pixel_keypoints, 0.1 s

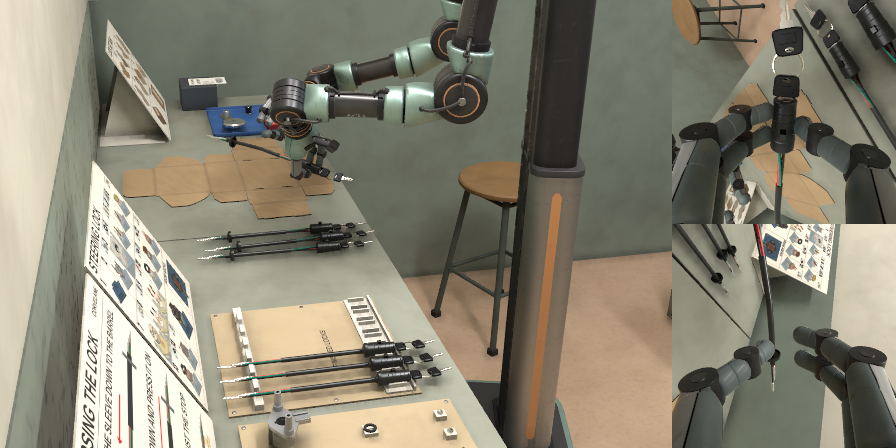R -153 -216 1964, -53 52 -67, 0 -79 -61, 16, tips 0 -17 145, 12 16 147, -12 16 147. L -54 -122 1869, 14 45 88, -45 82 -35, 15, tips 0 16 144, 12 -16 146, -12 -16 147. Base. Camera 804, 1 -91 -41

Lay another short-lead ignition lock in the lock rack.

R461318500t500500500i500500500m500500500 L459360502470408504475396501t500479490i500518493m500519493 B500500500
